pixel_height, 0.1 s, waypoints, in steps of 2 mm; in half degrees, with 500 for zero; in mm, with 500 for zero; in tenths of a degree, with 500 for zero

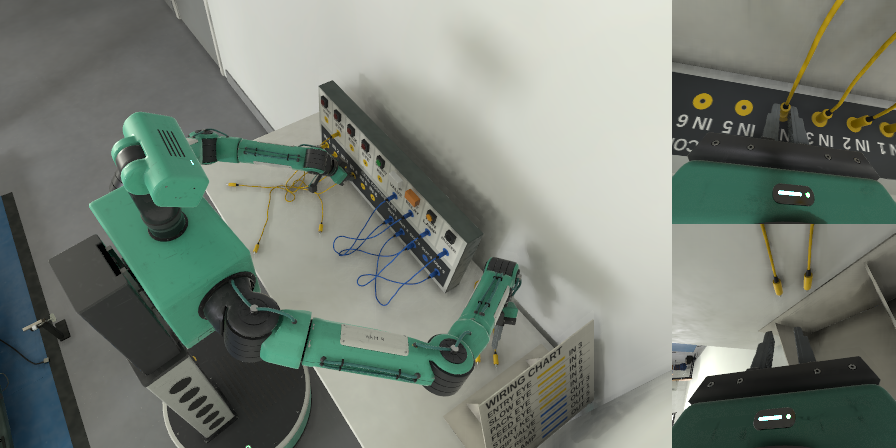R 420 1221 448, -9 77 -63, 99 0 -13, 30. L 52 1258 1079, 55 76 35, -54 0 84, 13. Base. Camera 2127, 0 82 57, 100 0 0

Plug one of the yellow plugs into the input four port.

R486342453500500500500 L348175434500500499514 B501500500
